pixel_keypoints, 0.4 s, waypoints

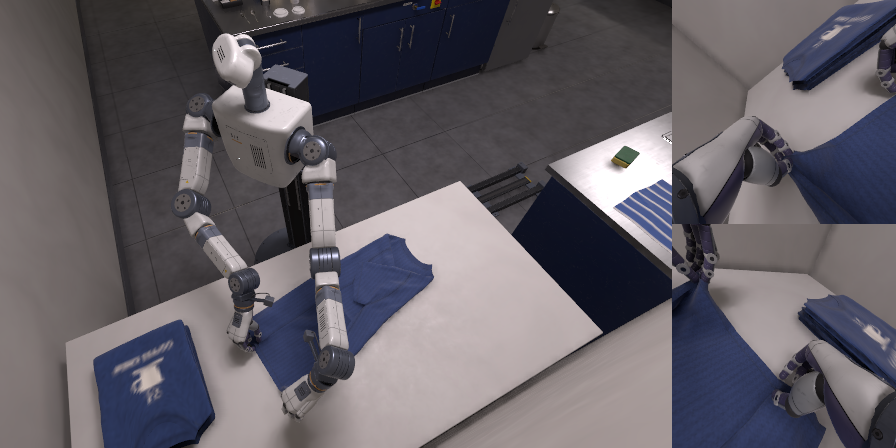R -258 380 1153, 27 67 69, -47 71 -51, 9, tips 15 30 124, 15 64 125, 7 43 73, -10 41 63, -21 39 58. L -110 488 1000, -8 62 78, 84 -38 38, 0, tips 16 -43 122, 21 -56 125, 5 -55 124, -13 -52 122, -28 -53 109. Base. Camera 1183, 0 -59 -81

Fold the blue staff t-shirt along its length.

R401647492421666495414683490t500492500i500507500m500500500r500500503l500500502 L459744500t500492497i499506498m500501499r500500500l500500500 B500500500
